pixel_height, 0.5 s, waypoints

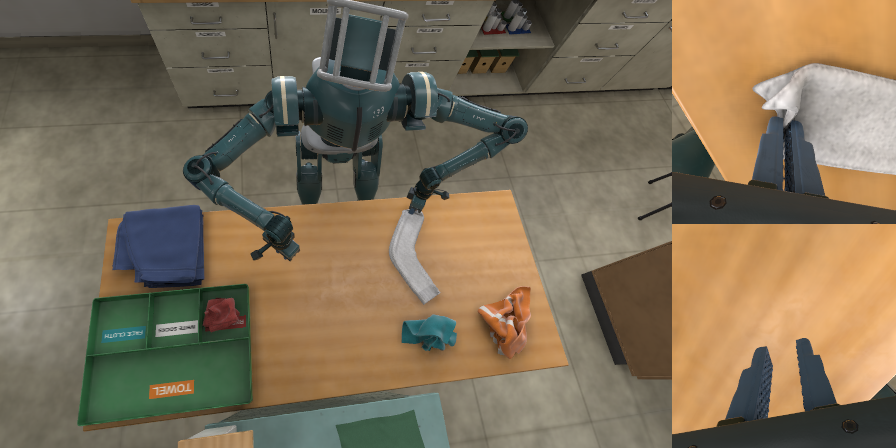R -80 1161 376, 0 100 0, -78 0 62, 22. L 409 1307 614, -5 99 -13, -38 -14 -92, 4. Base. Camera 1323, 7 92 38, 100 -8 0

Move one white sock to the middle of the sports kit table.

R282252162 L412209024503500498501 B500500500
